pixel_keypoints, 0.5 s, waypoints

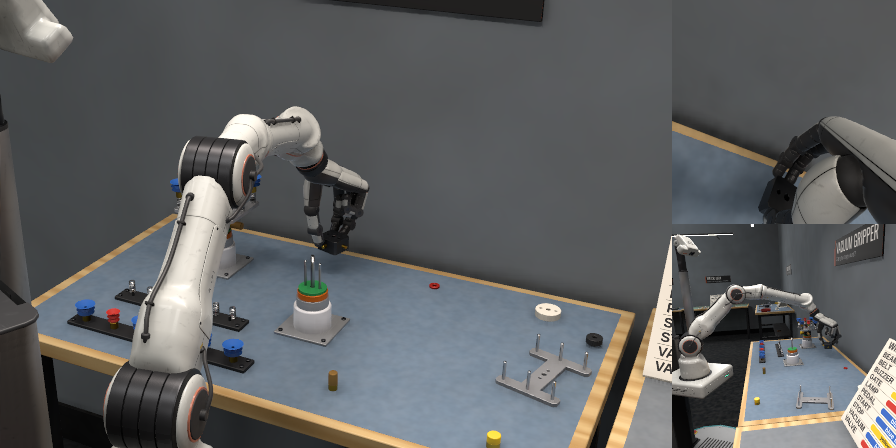R -13 17 2004, -1 91 41, 66 -30 69, 42, tips 21 33 177, 34 96 178, 9 97 178, -14 60 80, -31 59 72. Camera 917, 1 -91 -41

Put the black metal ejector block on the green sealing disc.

R493390470484477472499468468t502524494i498488497m500490496r500500500l501500500
